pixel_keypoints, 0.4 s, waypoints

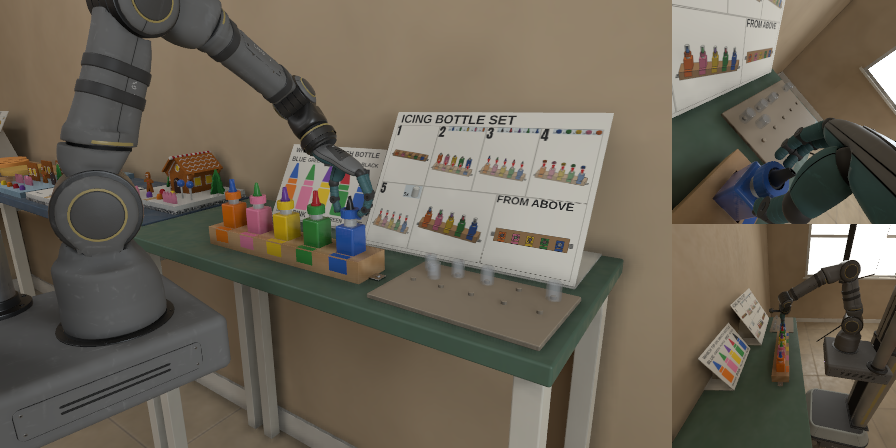R 25 -28 851, 4 96 28, 80 14 -59, 42, tips 13 12 105, 20 67 105, 6 67 105. Base. Camera 329, -4 -96 -28

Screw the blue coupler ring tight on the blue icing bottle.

R510372500493478470529472530t500500500i500501500m500500500 B500500500
